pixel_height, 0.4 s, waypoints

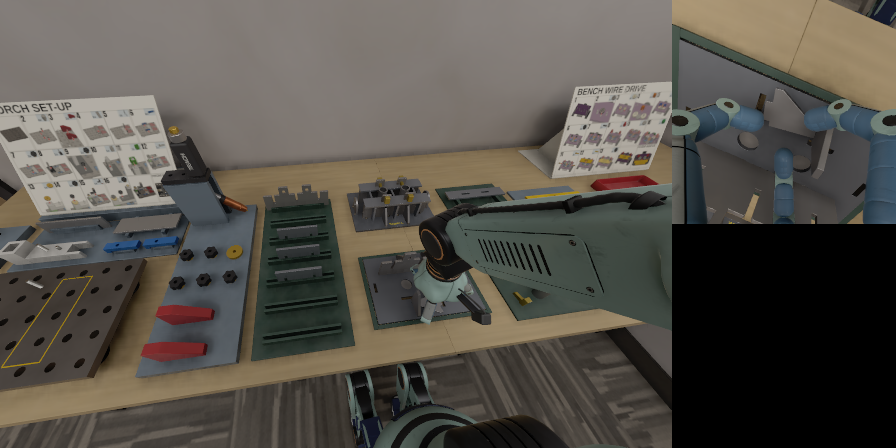R 224 507 198, 21 98 0, -98 21 3, 39, tips 0 -27 132, 24 14 133, -24 14 133. Base. Camera 536, 0 77 64, 100 0 0

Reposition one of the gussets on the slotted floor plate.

R432300017500501483501t500500500i501500500m499500500 B501501500
